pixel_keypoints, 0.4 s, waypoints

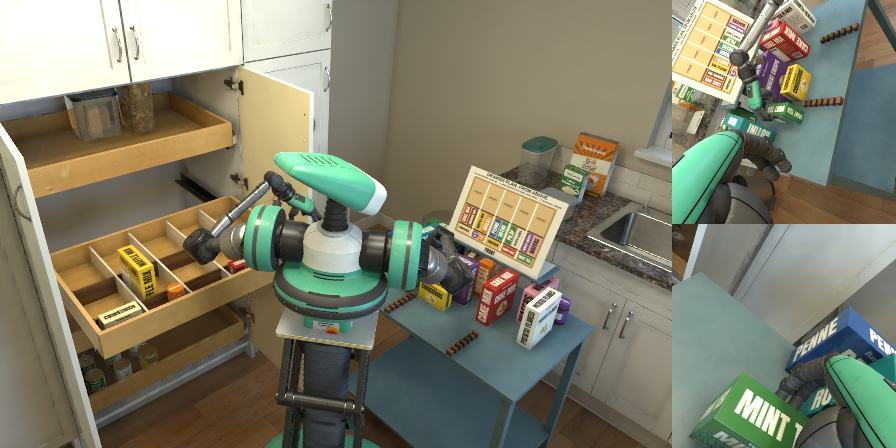R 320 173 2229, -3 86 51, -67 -39 63, 43, tips 15 17 124, 24 76 125, 6 76 125, -10 40 59, -21 40 53. L -118 5 2001, -4 74 67, -100 -3 -2, 62, tips 15 -8 124, 24 -85 125, 6 -85 125, -10 -40 66, -22 -39 60. Base. Camera 2153, 4 -86 -50

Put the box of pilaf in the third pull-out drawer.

R581518494582559497573551493t504543485i498477494m499479493r500502497l500501499 L467462502457500500476500503t500500500i500500500m500500500r500500500l500500500 B500500500
